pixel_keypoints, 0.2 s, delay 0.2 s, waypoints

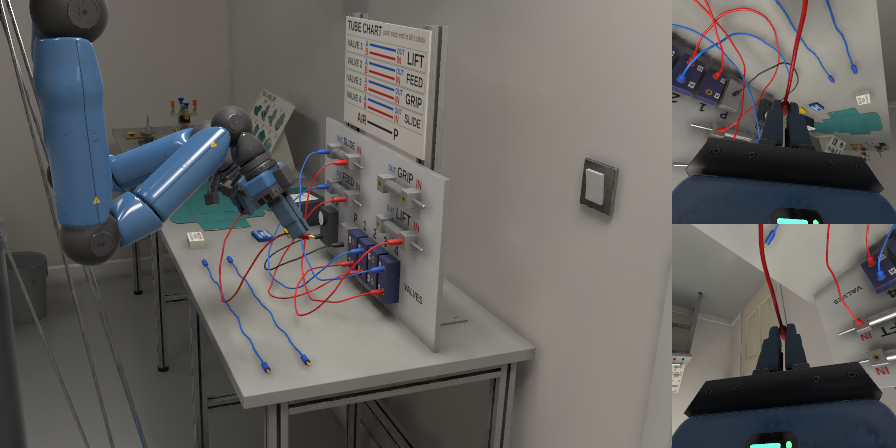R -69 10 1457, 54 84 10, 31 -31 90, 11. L -203 -39 1796, 27 62 74, -87 -17 46, 11. Base. Camera 734, 2 -95 -31

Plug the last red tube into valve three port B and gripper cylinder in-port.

R428405494465486505467480499 L393425481415479476421482477 B499500500
